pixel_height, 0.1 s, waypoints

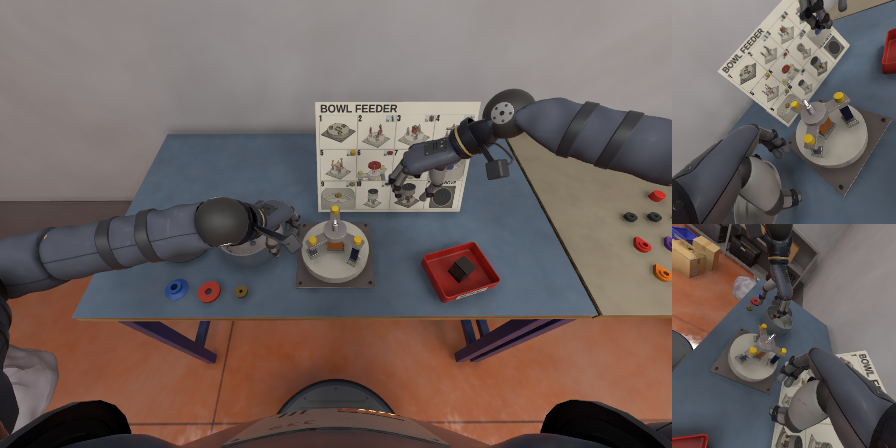R 163 461 400, -1 100 0, -99 -1 17, 31, tips 15 24 125, 23 70 125, 7 70 125, -10 40 66, -21 39 59. L -114 531 331, -1 100 0, -37 0 -93, 52, tips 15 -12 125, 24 -79 126, 6 -79 125, -10 -41 61, -22 -40 54. Base. Head 0 55. Camera 679, 0 82 57, 100 0 0

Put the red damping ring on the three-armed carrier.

R411194218499501499499t500500500i500500500r500500500l500501500 L236260111499508500516t500507500i500490500m500491500r500502504l501501503 B500500499 E500496
